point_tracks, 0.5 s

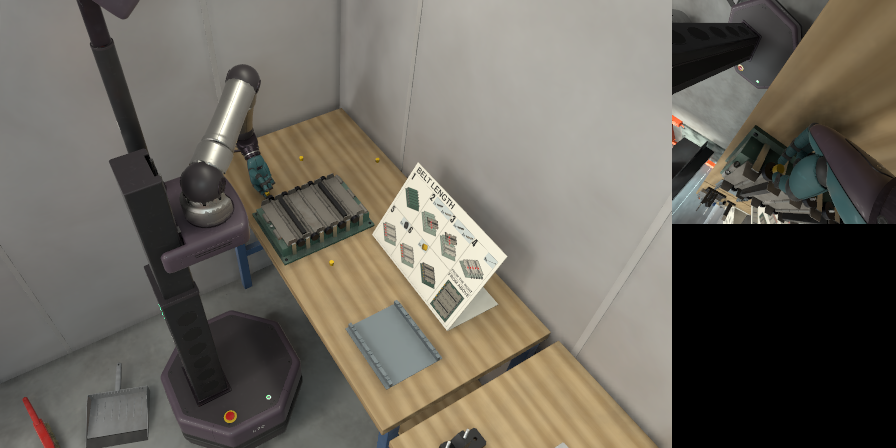R -240 -110 1995, 49 66 -57, -1 66 75, 3, tips 15 33 124, 16 59 126, 6 43 71, -10 40 63, -21 39 57. Base. Camera 1488, 1 -66 -75
0: (250.7, 170.0, 2.063)
1: (264.8, 188.7, 1.986)
2: (265.4, 193.5, 2.004)
3: (0.015, 0.033, 0.124)
4: (0.016, 0.059, 0.126)
5: (0.006, 0.043, 0.071)
6: (-0.010, 0.040, 0.063)
7: (-0.021, 0.039, 0.057)
base: (0.000, 0.000, 0.000)

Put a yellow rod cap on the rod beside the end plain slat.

0: (250.9, 171.5, 2.058)
1: (265.4, 190.7, 1.983)
2: (265.9, 194.8, 1.999)
3: (0.015, 0.037, 0.123)
4: (0.017, 0.055, 0.125)
5: (0.006, 0.043, 0.070)
6: (-0.010, 0.041, 0.062)
